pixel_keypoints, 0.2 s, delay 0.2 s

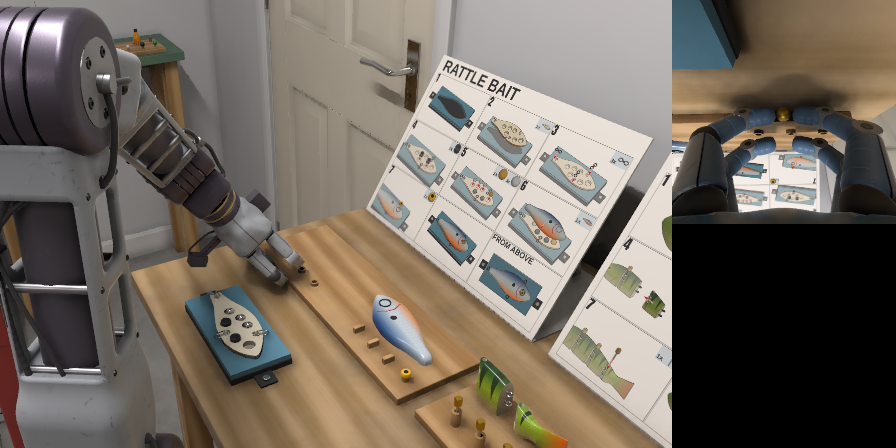R -81 62 1041, 51 55 67, -51 -43 74, 17, tips 18 -16 130, 18 17 130, -18 16 131, -18 -17 131. Camera 589, 0 -86 -50

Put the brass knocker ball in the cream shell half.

R401495500452565503443552496t500504500i500495500m500492500r500508500
